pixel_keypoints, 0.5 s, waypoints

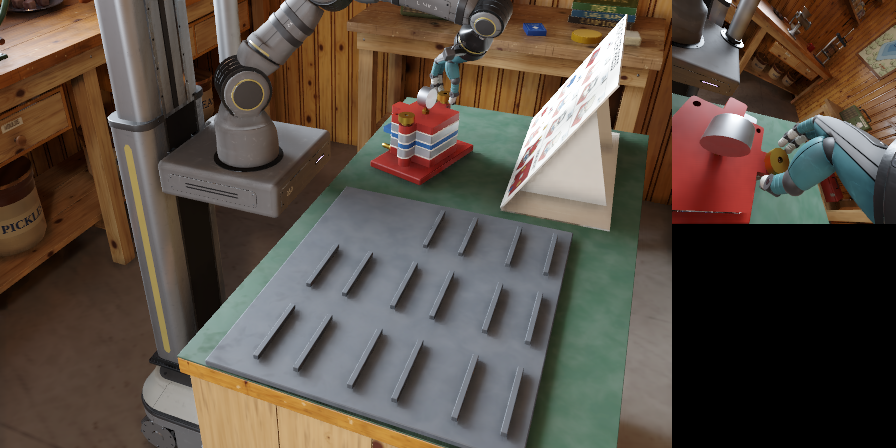R 225 -269 1374, 0 84 55, -40 -50 77, 44, tips 13 11 105, 18 67 105, 3 68 106. Base. Camera 657, -1 -84 -55

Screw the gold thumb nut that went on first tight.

R612218500603314498610295502t500499500i500501500m500500500
